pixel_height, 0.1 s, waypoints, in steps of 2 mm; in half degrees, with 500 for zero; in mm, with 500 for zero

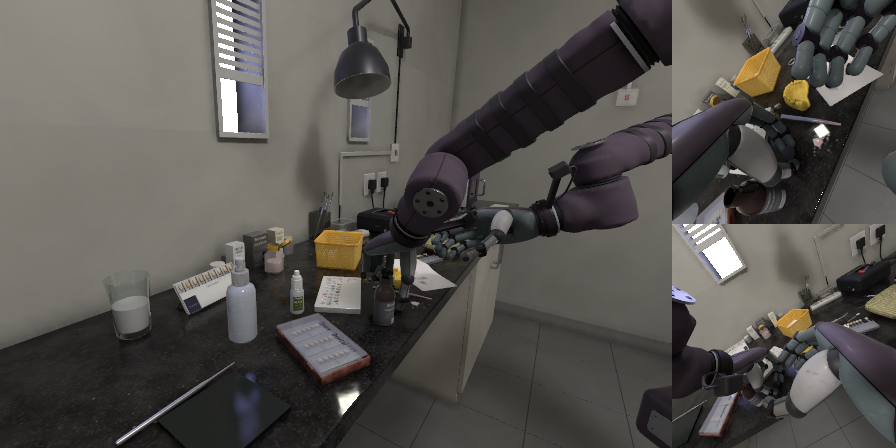R 208 175 561, -83 45 -33, -37 0 93, 58, tips 15 5 140, 21 78 141, 4 78 141, -12 79 136, -27 82 121. L 111 280 567, 0 100 0, 39 0 -92, 18, tips 15 -25 140, 24 -58 141, 6 -58 141, -9 -32 70, -22 -32 63. Camera 1055, 0 23 97, 100 -2 0

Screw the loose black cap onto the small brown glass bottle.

R452247440500500500499t500500500i500500500m500499500r500500500l500500500 L393299388499500501484t501487496i499505497m500505497r500500498l500500498
